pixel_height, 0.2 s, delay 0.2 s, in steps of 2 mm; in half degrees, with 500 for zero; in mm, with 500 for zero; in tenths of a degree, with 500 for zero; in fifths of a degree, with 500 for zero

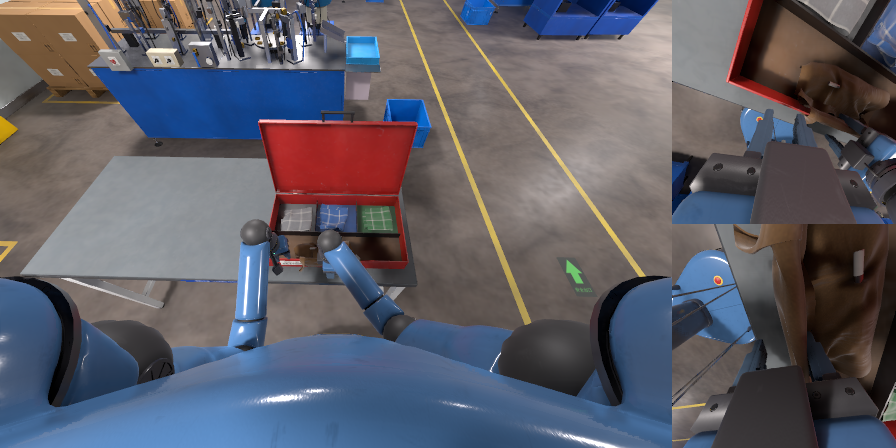R -20 837 318, 0 100 0, 3 0 100, 54. L -192 744 328, 10 99 14, 96 -13 23, 30. Base. Head 0 58. Camera 1671, 0 85 53, 100 0 0

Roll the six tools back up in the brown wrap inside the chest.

R330269415500500500500 L282255463 B500500500
